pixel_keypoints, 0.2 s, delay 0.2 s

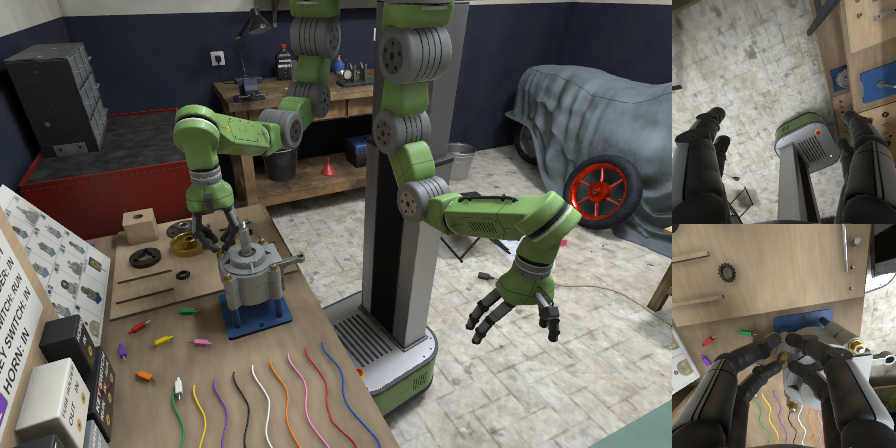R -260 39 857, 1 86 51, 96 -15 23, 3, tips 19 -10 147, 18 9 147, -18 12 148, -18 -11 147. L 344 208 756, 1 85 52, -100 2 -2, 126, tips 18 74 147, 18 -74 147, -18 -74 147, -18 74 147. Base. Camera 645, -1 -85 -52

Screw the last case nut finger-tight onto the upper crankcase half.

R380456500387525509392528494t500501500i500501500m500497499r500501500 L688586500636658500709655500 B500500500
